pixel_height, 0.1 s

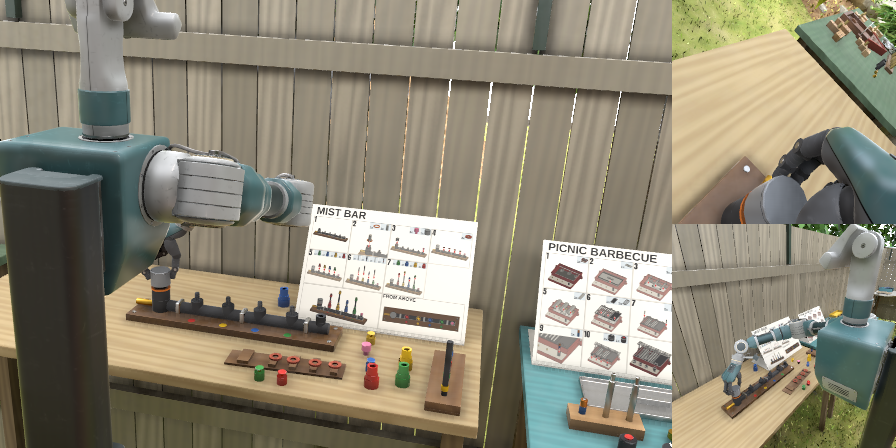R -396 631 1522, 1 100 0, -100 1 0, 40, tips 14 18 124, 24 73 125, 6 73 125, -10 42 56, -21 41 51. Base. Camera 745, 2 30 95, 100 -5 0

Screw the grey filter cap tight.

R159272114501520501485t502518497i499491499m500490497r499501499l500501500 B500500500
